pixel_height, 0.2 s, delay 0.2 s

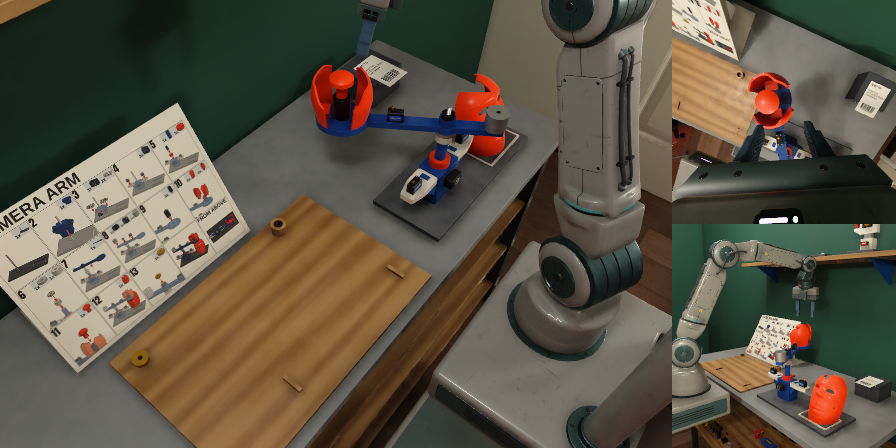R 54 587 896, -17 99 -2, 18 5 98, 56. Base. Camera 946, 0 78 63, 100 0 0

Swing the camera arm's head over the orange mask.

R342051349507495510500 B500500500
